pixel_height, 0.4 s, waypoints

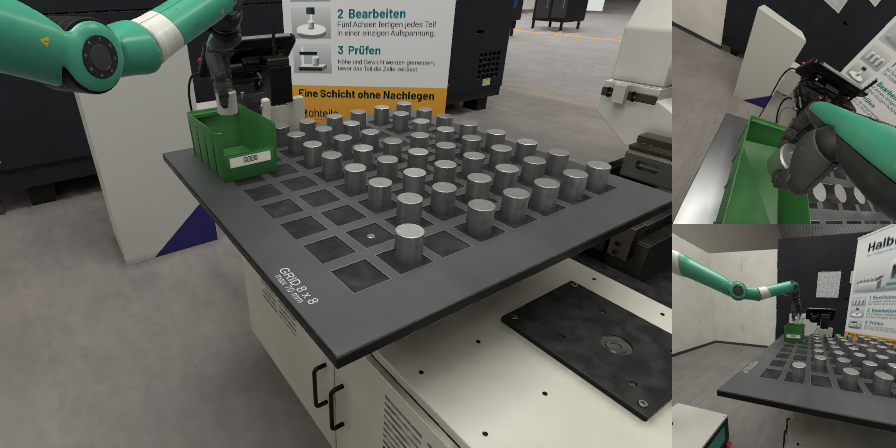R -284 264 1149, 0 100 0, -25 0 97, 40, tips 22 28 153, 30 86 155, 5 90 154. Camera 439, -1 48 88, 100 2 0

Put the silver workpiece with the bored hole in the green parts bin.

R226123107502499500486t502529492i499479494m501491497
